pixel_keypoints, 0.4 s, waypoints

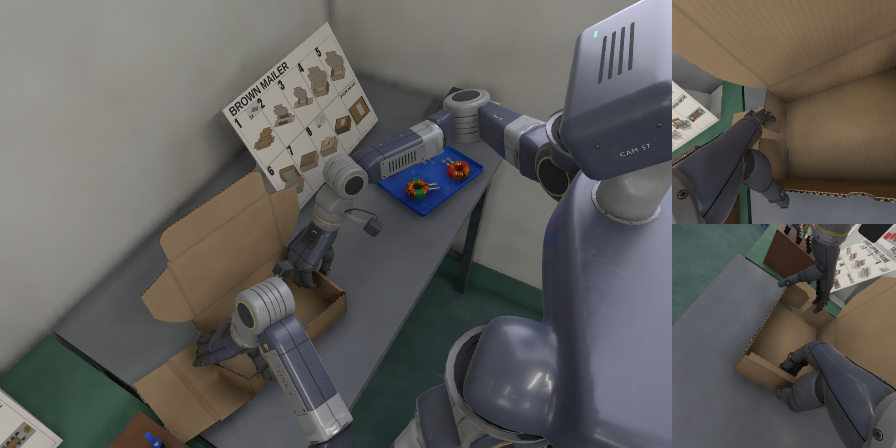R -35 114 1064, 11 62 77, -74 57 -35, 5, tips 14 39 123, 23 59 124, 6 60 124, -10 43 56, -22 41 50. L -156 250 944, 23 72 66, 92 7 -40, 96, tips -8 -3 122, 22 -129 107, 4 -130 108, -12 -130 104, -31 -125 84. Base. Camera 922, -6 -66 -75

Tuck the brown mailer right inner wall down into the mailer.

R474535507486580505479589507t502507497i500499500m500498500r500500501l501499501 L391645500442710501389694500t502495502i494498498m503506503r500500500l500500500 B500500500
